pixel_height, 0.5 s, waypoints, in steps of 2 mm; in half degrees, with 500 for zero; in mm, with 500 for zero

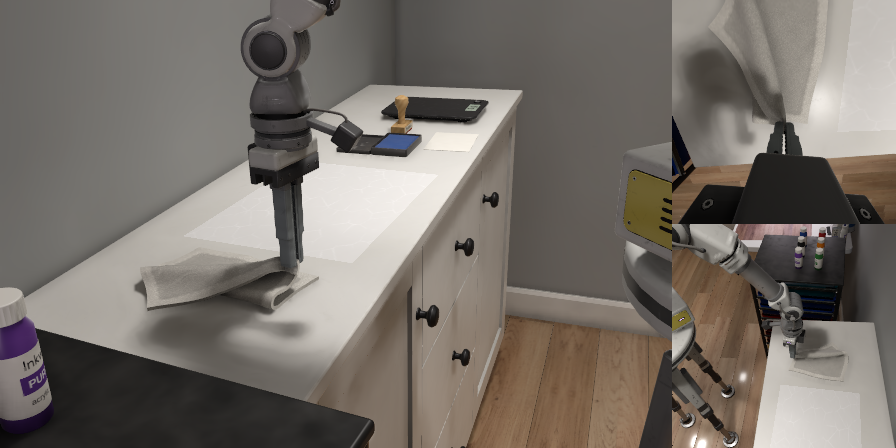R -68 356 773, 0 100 -1, 53 1 85, 3. Camera 1207, -2 38 92, 100 4 0

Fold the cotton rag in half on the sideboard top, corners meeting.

R293263419501501500497
